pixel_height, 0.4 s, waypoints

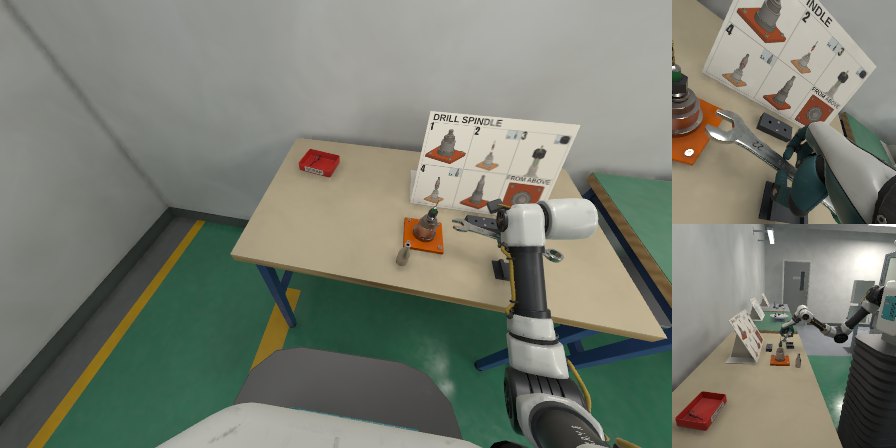R 436 527 375, 1 100 -2, 42 1 91, 9, tips 17 30 107, 18 62 109, 6 45 63, -11 43 56, -22 42 51. Base. Camera 628, 0 78 63, 100 0 0

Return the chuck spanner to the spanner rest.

R528256080506477500491t499506497i502491495m500500500r500500500l500500500 B500500500
